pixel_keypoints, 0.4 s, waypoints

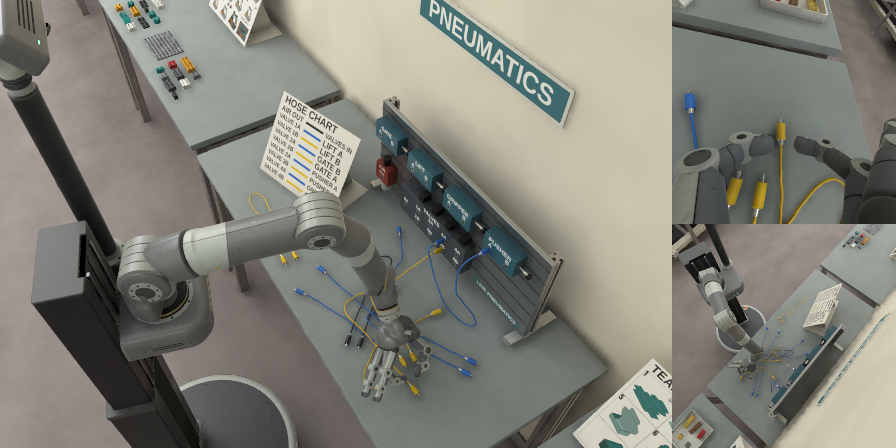R 200 410 1578, 31 94 10, -84 32 -43, 23, tips 0 -24 158, 30 125 157, 0 22 160, -30 125 157. Base. Camera 1515, -2 -64 -76

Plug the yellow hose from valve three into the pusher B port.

R561681511580738509570746512t500500500i500500500m500500501r500500500 B500500500
